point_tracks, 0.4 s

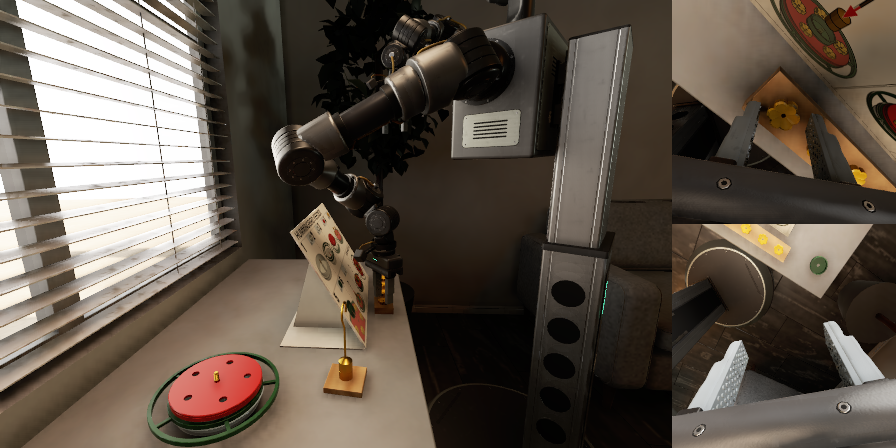R 189 -307 1017, 4 98 21, -61 -14 78, 70. L 129 195 857, 4 98 20, -44 -17 88, 42. Base. Camera 410, -3 -98 -20
0: (393.6, 88.4, 0.992)
1: (404.4, 126.6, 0.982)
2: (383.4, 129.3, 1.052)
10: (382.1, 252.2, 0.833)
11: (376.0, 290.4, 0.885)
12: (389.2, 298.8, 0.830)
base: (0.000, 0.000, 0.000)

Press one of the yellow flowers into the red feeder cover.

0: (393.6, 88.5, 0.992)
1: (404.5, 126.7, 0.982)
2: (383.4, 129.3, 1.052)
10: (381.9, 254.5, 0.835)
11: (375.9, 292.4, 0.887)
12: (389.0, 300.9, 0.832)
